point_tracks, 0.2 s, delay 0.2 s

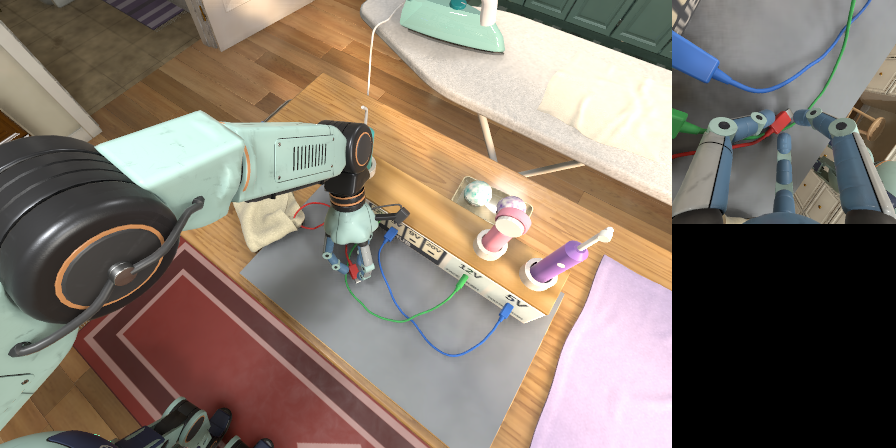R 38 83 650, 12 80 59, -53 55 -64, 26, tips 0 -21 147, 18 11 147, -18 11 147. Base. Camera 661, -3 -45 -89
0: (348.8, 215.9, 0.579)
1: (360.1, 258.4, 0.664)
2: (348.6, 273.2, 0.635)
3: (0.000, -0.021, 0.147)
4: (0.018, 0.011, 0.147)
5: (-0.018, 0.011, 0.147)
base: (0.000, 0.000, 0.000)

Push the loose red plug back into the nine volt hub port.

0: (349.2, 217.4, 0.583)
1: (360.4, 259.4, 0.669)
2: (348.9, 274.2, 0.639)
4: (0.018, 0.010, 0.147)
